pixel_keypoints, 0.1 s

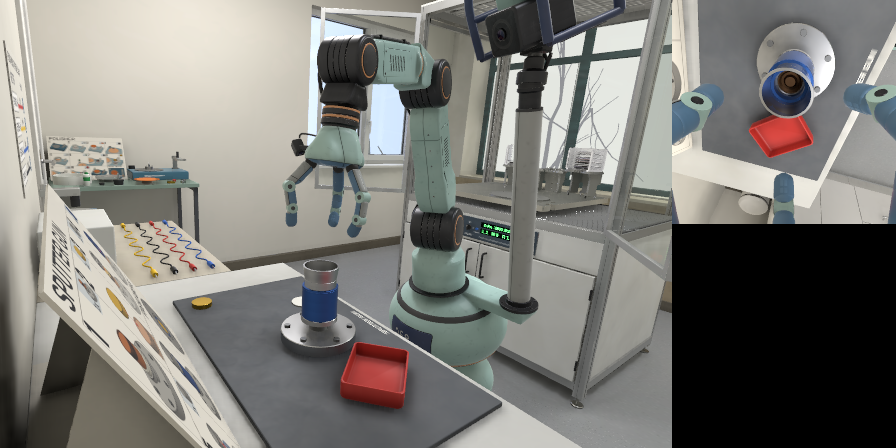R -16 -4 632, -14 98 12, 94 9 33, 96, tips 0 -56 147, 48 28 147, -48 28 147. Base. Camera 351, 5 -97 -23

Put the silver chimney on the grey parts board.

R492407486450518507522519497t500500499i501500500m499500500
